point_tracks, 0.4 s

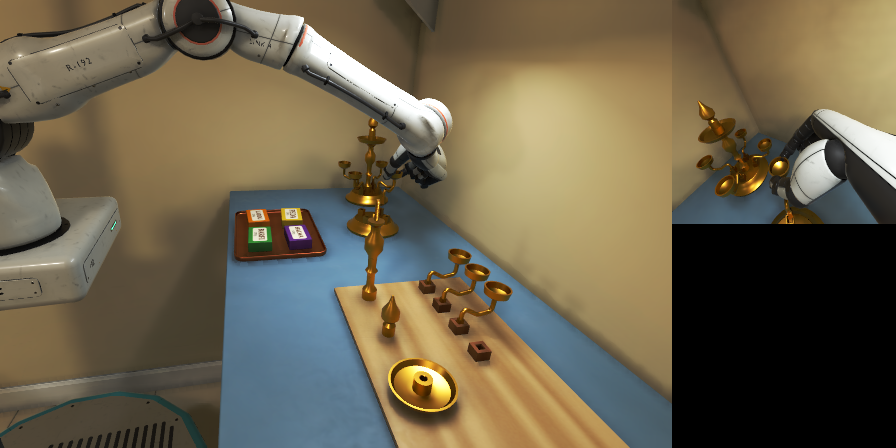R 161 -135 994, -43 35 83, 84 -17 51, 17, tips 21 40 176, 21 92 178, 9 64 89, -14 61 80, -31 59 72. Base. Camera 392, 5 -92 -39
0: (424.4, 148.7, 0.895)
1: (390.6, 172.8, 0.985)
2: (401.2, 171.4, 1.004)
3: (0.021, 0.040, 0.176)
4: (0.021, 0.092, 0.178)
5: (0.009, 0.064, 0.089)
6: (-0.014, 0.061, 0.080)
7: (-0.031, 0.059, 0.072)
base: (0.000, 0.000, 0.000)

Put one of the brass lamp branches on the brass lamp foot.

0: (424.8, 149.0, 0.893)
1: (393.1, 172.8, 0.987)
2: (399.3, 172.0, 0.998)
3: (0.023, 0.063, 0.170)
4: (0.025, 0.070, 0.171)
5: (0.009, 0.063, 0.089)
6: (-0.015, 0.061, 0.080)
7: (-0.030, 0.059, 0.073)
